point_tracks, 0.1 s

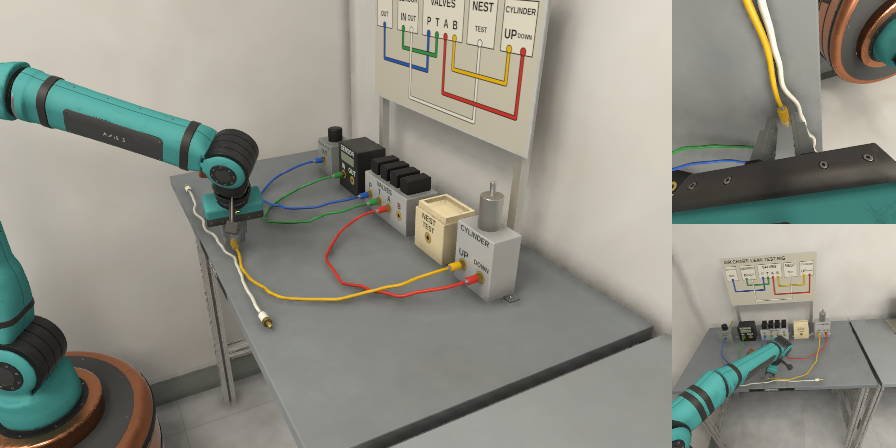R -212 26 1129, -12 63 76, -93 19 -30, 21. Camera 558, -4 -89 -45
0: (231.6, 197.1, 1.037)
1: (242.9, 233.8, 1.135)
2: (223.6, 237.6, 1.123)

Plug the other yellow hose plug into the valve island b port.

0: (230.1, 186.0, 1.027)
1: (241.6, 224.0, 1.125)
2: (222.2, 227.8, 1.112)
